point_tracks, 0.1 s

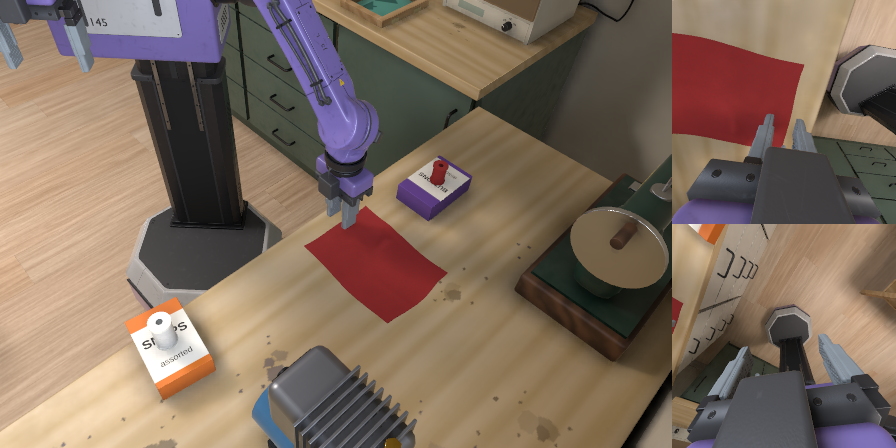R -418 -242 771, -4 65 76, -100 -4 -2, 94. L 10 -18 971, -4 66 75, -68 -57 46, 29. Camera 763, 4 -65 -75
0: (14.5, -25.3, 0.680)
1: (88.2, 59.4, 0.772)
2: (9.4, 55.9, 0.769)
10: (343.9, 165.2, 0.881)
11: (331.4, 205.9, 0.982)
12: (349.6, 221.0, 0.960)

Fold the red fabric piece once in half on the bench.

0: (14.6, -25.1, 0.680)
1: (88.2, 59.5, 0.772)
2: (9.5, 56.0, 0.769)
10: (343.5, 171.9, 0.892)
11: (331.1, 211.4, 0.994)
12: (349.1, 226.4, 0.971)
